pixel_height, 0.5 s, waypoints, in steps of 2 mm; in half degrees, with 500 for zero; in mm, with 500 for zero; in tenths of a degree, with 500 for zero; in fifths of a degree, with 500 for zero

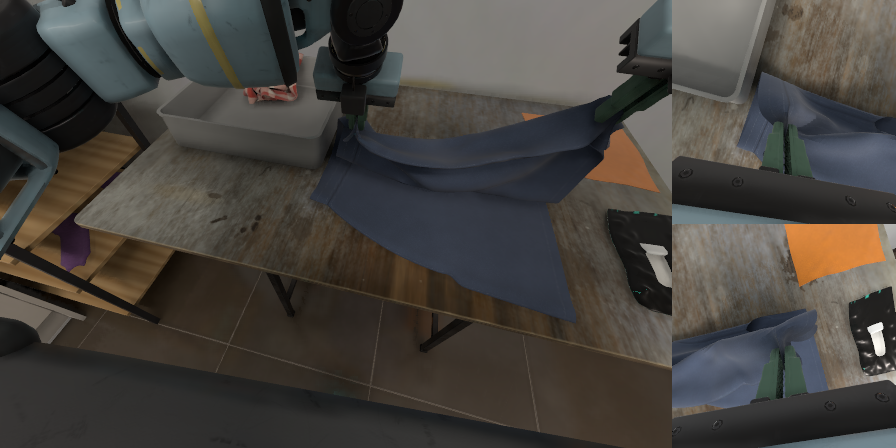R 351 182 305, 12 92 37, 95 0 -31, 5. L 36 259 404, 7 92 38, 98 0 -19, 4. Base. Head 9 54. Camera 1175, 0 81 58, 100 0 0

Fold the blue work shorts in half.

R618064511503499499499 L362095464503509499499 B500500500 E501500
